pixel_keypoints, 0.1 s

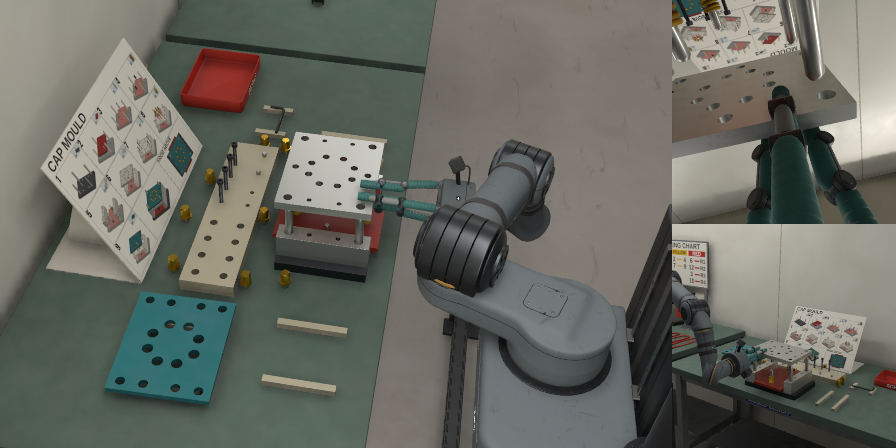R 56 -55 1695, -99 -14 7, -15 94 -29, 25. Base. Camera 1304, 4 -72 -70

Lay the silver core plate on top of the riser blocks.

R591470505529445500528460505
